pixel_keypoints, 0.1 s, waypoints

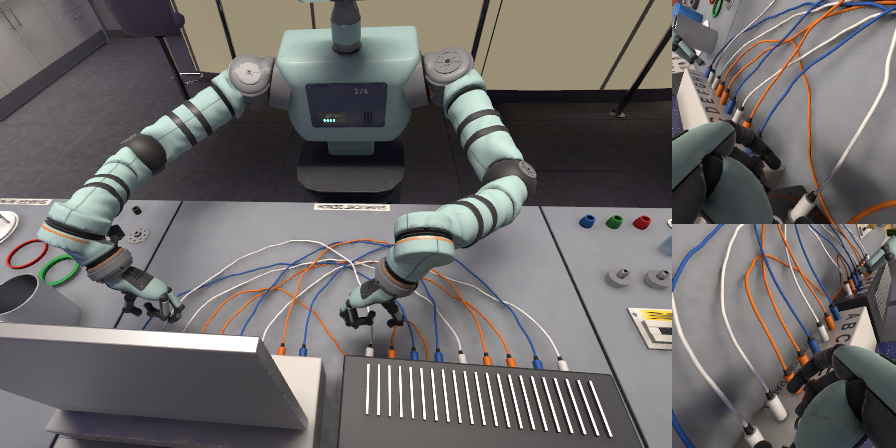R -329 171 599, -18 85 49, 98 20 1, 31, tips 13 10 94, 13 71 95, 5 36 62. L 65 175 565, 22 85 49, 96 -11 -25, 31, tips 13 -10 94, 12 -70 95, 5 -36 62. Base. Camera 634, -6 -65 -75

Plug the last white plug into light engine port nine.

R311540498299615498338627499t500483510i500514509m501501499 L535549499567631493526634502t501517510i501484511m500500500 B500500500
